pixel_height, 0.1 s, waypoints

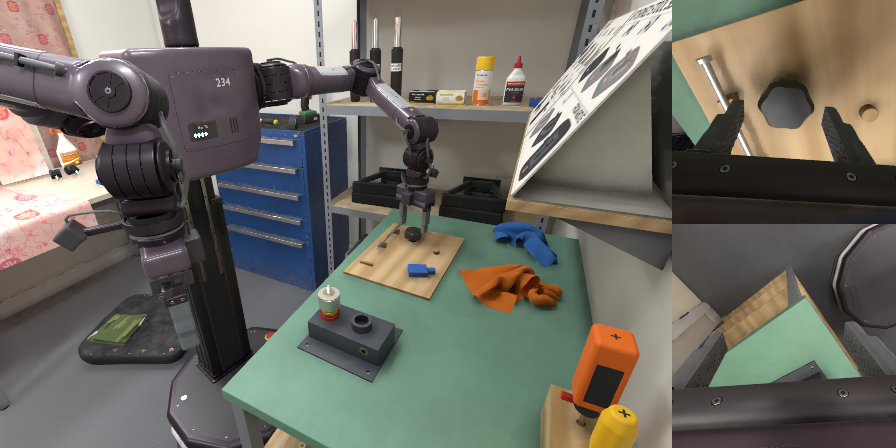R -228 314 379, 0 100 0, -50 0 87, 110. L 220 472 948, 0 100 0, 61 0 -79, 73. Camera 534, -2 44 90, 100 4 0

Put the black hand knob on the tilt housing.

R181312219500500500500 L413228044500501500500
